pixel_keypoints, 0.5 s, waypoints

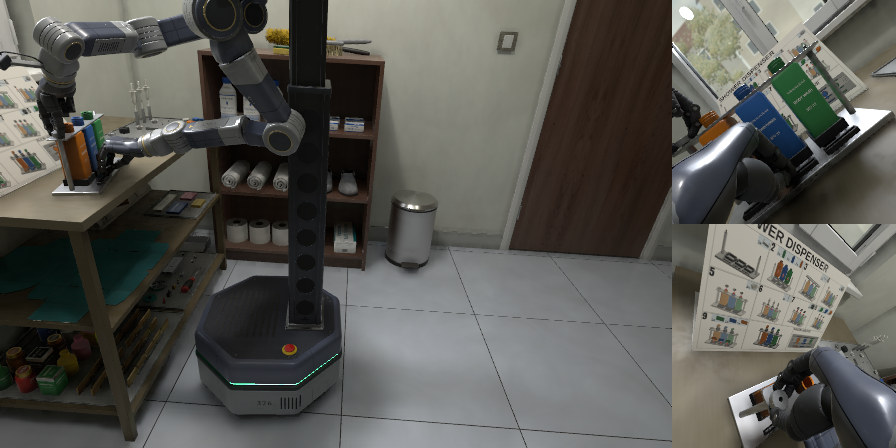R -669 -223 984, -6 89 45, -74 -34 58, 17, tips 14 29 124, 24 61 126, 7 61 125, -10 43 56, -22 42 51. L -637 -156 1154, -62 70 36, 79 55 28, 0, tips 12 -48 122, 21 -49 125, 4 -52 126, -12 -46 121, -28 -49 110. Base. Camera 1199, 5 -89 -45

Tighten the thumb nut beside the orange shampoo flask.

R208282500229362506214359493t499495500i500504500m500505500r500500500l501499501 L293369501278421501271415501t503501501i500506498m500505498l500500500 B500500500
